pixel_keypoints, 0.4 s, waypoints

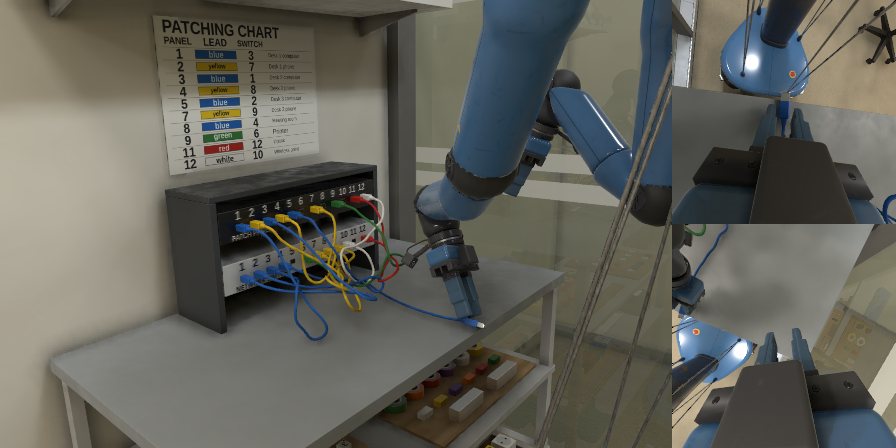R 380 -80 1178, -30 85 43, 13 -41 90, 24. L 247 162 1014, 23 92 -32, -71 -6 -70, 24. Base. Camera 437, -4 -97 -24

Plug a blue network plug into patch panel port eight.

R698368499 L612542498625633498637631498 B500500500
